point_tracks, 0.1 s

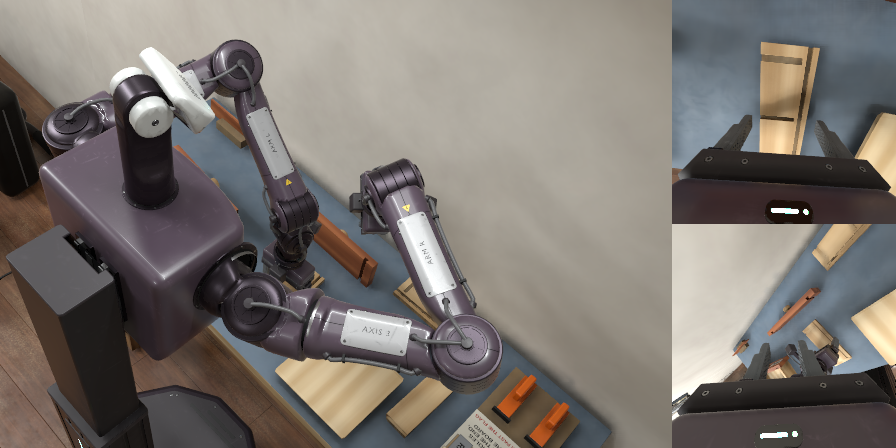R 56 -25 1369, -16 13 98, 1 99 -13, 39. L -114 145 1562, -14 61 78, 77 57 -31, 90. Base. Camera 1367, 13 -61 -78
0: (377.2, 199.9, 1.252)
1: (363.5, 195.2, 1.373)
2: (363.9, 225.1, 1.365)
10: (288.3, 257.3, 1.469)
11: (302.2, 302.9, 1.546)
12: (265.6, 273.6, 1.579)
base: (0.000, 0.000, 0.000)

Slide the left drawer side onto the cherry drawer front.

0: (377.2, 199.8, 1.252)
1: (363.5, 195.2, 1.374)
2: (363.9, 225.1, 1.366)
10: (287.5, 262.0, 1.487)
11: (301.7, 306.8, 1.563)
12: (265.8, 277.6, 1.598)
